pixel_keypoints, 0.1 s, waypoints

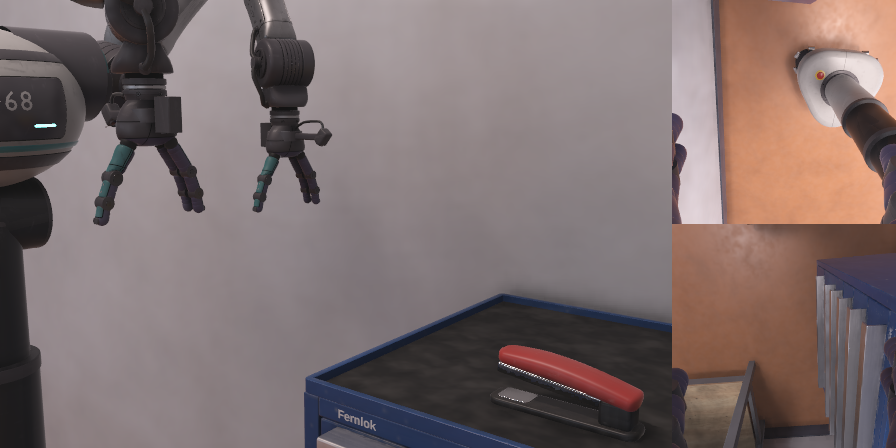R -168 -15 658, 0 99 17, 64 -13 76, 83, tips 0 -50 96, 8 49 97, -8 49 97. L -64 -31 937, 0 99 17, -64 13 -76, 83, tips 0 50 96, 8 -49 97, -8 -49 97. Camera 307, 0 -99 -17

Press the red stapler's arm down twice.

R310321507 L448358505
